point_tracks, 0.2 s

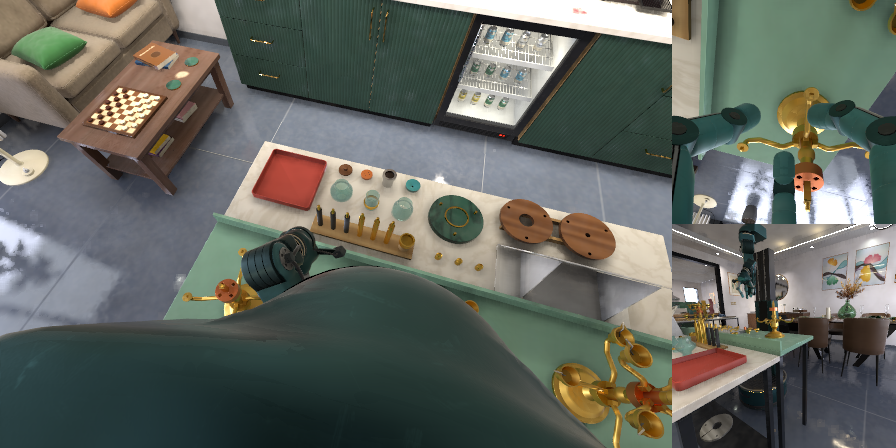R -97 100 695, -11 39 91, -49 78 -39, 42, tips 0 -30 153, 26 15 152, -25 15 152. Base. Camera 1719, 0 -46 -89
0: (293.5, 249.6, 0.585)
1: (301.5, 254.4, 0.707)
2: (287.2, 276.1, 0.682)
3: (0.000, -0.030, 0.153)
4: (0.026, 0.015, 0.152)
5: (-0.025, 0.015, 0.152)
base: (0.000, 0.000, 0.000)

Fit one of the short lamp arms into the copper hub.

0: (311.2, 250.8, 0.593)
1: (319.0, 256.3, 0.714)
2: (301.5, 275.8, 0.692)
5: (-0.026, 0.015, 0.152)
